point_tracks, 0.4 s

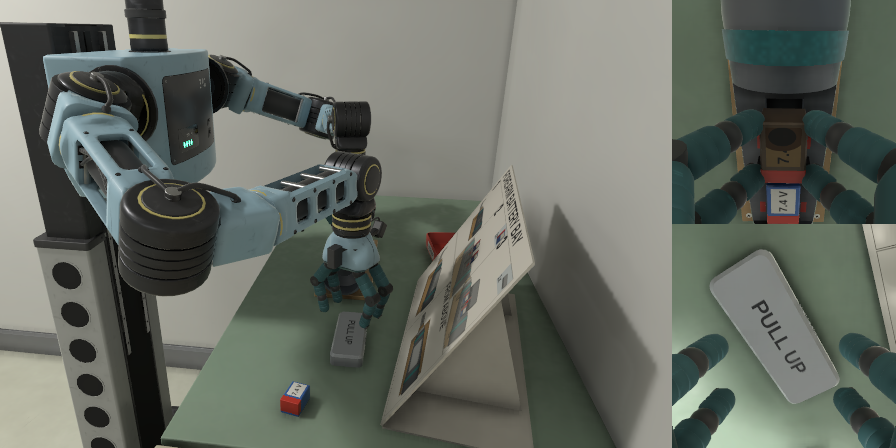R 24 135 793, 0 93 37, 80 22 -56, 62, tips 19 -39 131, 19 39 131, -19 39 131, -19 -39 131. L 27 5 1011, -1 93 37, -99 -5 12, 20, tips 19 18 130, 19 -19 131, -19 -18 131, -19 18 130. Base. Camera 1269, 1 -93 -37
0: (350.5, 238.3, 0.749)
1: (329.5, 298.5, 0.816)
2: (370.9, 314.4, 0.770)
3: (0.019, -0.039, 0.131)
4: (0.019, 0.039, 0.131)
5: (-0.019, 0.039, 0.131)
6: (-0.019, -0.039, 0.131)
10: (349.1, 169.3, 0.967)
11: (338.4, 225.0, 1.013)
12: (357.7, 226.0, 1.009)
13: (0.019, 0.018, 0.130)
14: (0.019, -0.019, 0.131)
15: (-0.019, -0.018, 0.131)
16: (-0.019, 0.018, 0.130)
base: (0.000, 0.000, 0.000)

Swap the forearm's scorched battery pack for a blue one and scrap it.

0: (345.7, 228.6, 0.731)
1: (335.5, 287.4, 0.810)
2: (357.8, 311.2, 0.740)
3: (0.019, -0.040, 0.131)
4: (0.019, 0.040, 0.131)
5: (-0.019, 0.040, 0.131)
6: (-0.019, -0.040, 0.131)
10: (360.1, 140.2, 0.964)
11: (362.4, 199.0, 1.002)
12: (374.5, 196.8, 1.003)
13: (0.019, -0.007, 0.118)
14: (0.019, 0.018, 0.109)
15: (-0.019, 0.017, 0.110)
16: (-0.019, -0.018, 0.109)
